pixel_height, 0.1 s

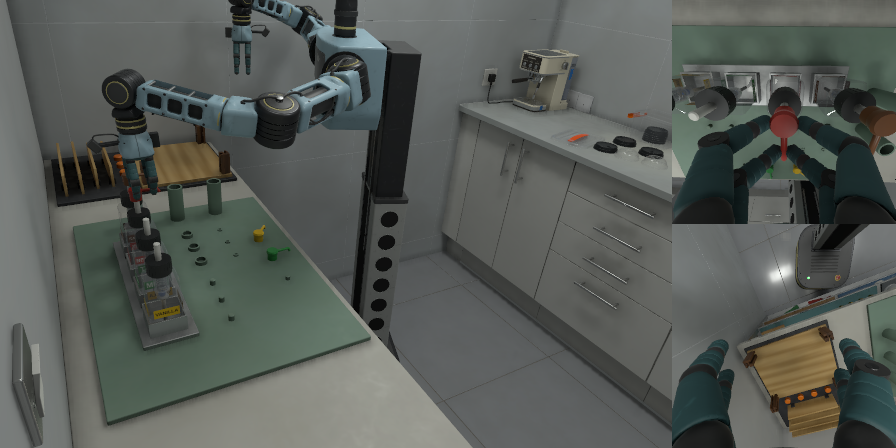R -293 388 1778, 0 100 0, 14 0 -99, 112, tips 19 -66 131, 19 66 131, -19 66 131, -19 -66 131. L -394 502 1027, 5 100 1, -47 2 88, 23, tips 19 20 130, 19 -20 130, -19 -9 131, -19 10 131. Base. Camera 736, 3 48 88, 100 -6 0

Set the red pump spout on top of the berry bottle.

R242065348 L143190227500500500485t500493498i500511496m500511495r500488494 B500500500
